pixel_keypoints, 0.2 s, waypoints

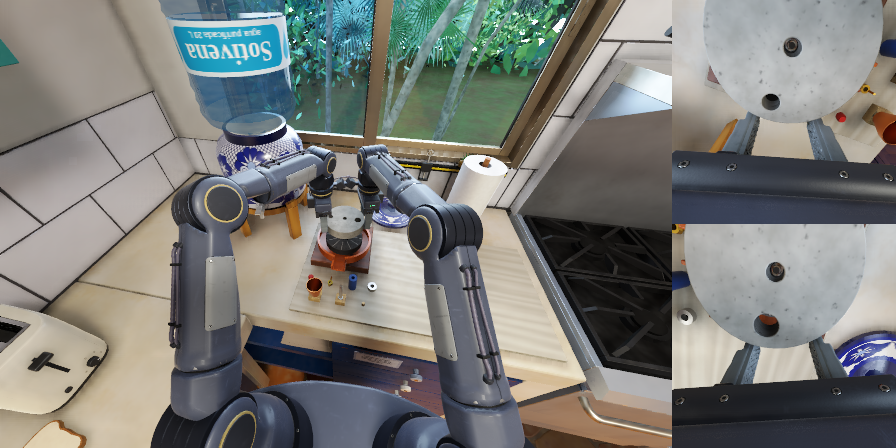R 98 -16 784, 0 71 70, -11 -70 71, 51. L -41 -6 772, 1 71 70, 11 70 -71, 50. Base. Camera 694, 0 -71 -71

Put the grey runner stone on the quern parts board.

R529442481525497486522478478 L488446483492500490490481481 B500500500
